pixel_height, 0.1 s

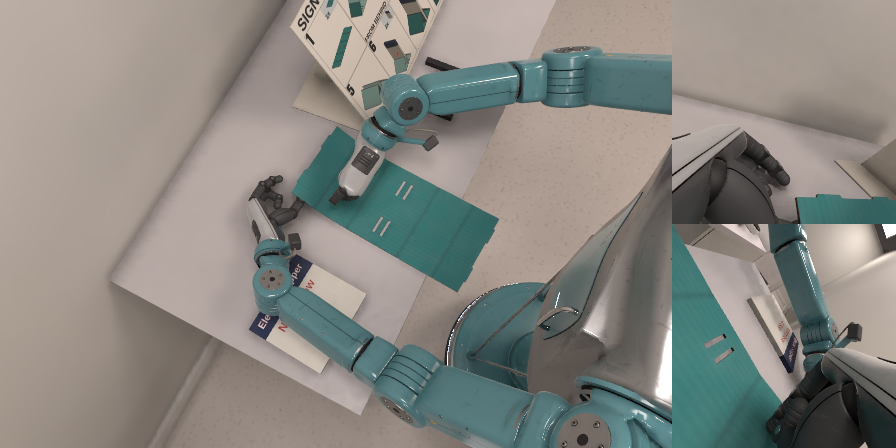R -61 953 384, -39 92 -3, -46 -23 -86, 0, tips 21 44 80, 18 44 123, 6 44 74. L -164 960 407, 50 39 78, 84 0 -54, 23, tips 12 -21 124, 15 -75 125, 6 -43 74. Base. Camera 973, -7 94 33, 100 8 0

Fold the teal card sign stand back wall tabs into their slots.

R343198002501500498500t500501500i500503501m500500501 L288186015500500499503t505504501i500500500m500500500 B500500500
